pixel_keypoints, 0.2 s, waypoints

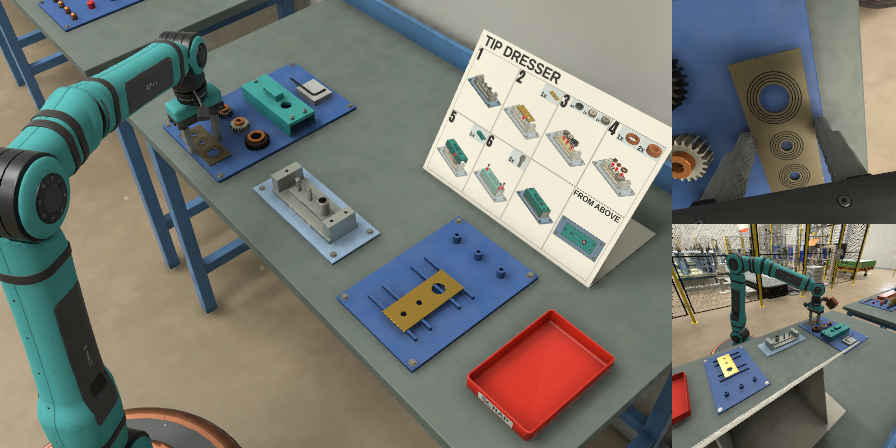R -288 -180 1580, 7 69 72, -79 48 -38, 56. Camera 1018, -7 -69 -72

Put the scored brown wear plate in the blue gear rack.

R357309500384364501352388499
